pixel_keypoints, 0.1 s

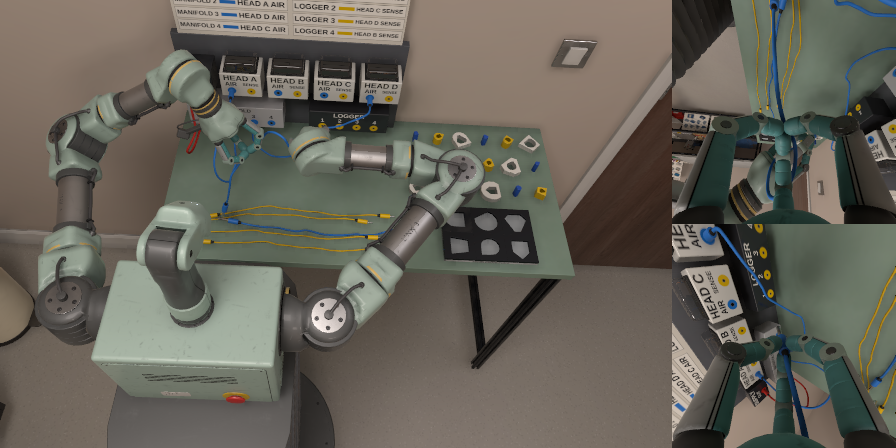R -56 -189 1250, -5 -22 97, -64 75 14, 8, tips 0 -11 146, 10 5 146, -12 7 146. L -195 -158 1172, 38 50 78, -55 -56 62, 2, tips 0 9 133, 7 -5 133, -8 -6 132. Base. Camera 2035, 5 -53 -85

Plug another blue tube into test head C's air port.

R479386516482364510478375511t500513493i482491489m518490489 L390340509417390506420394510t500495497i495504496m504503497 B500500500
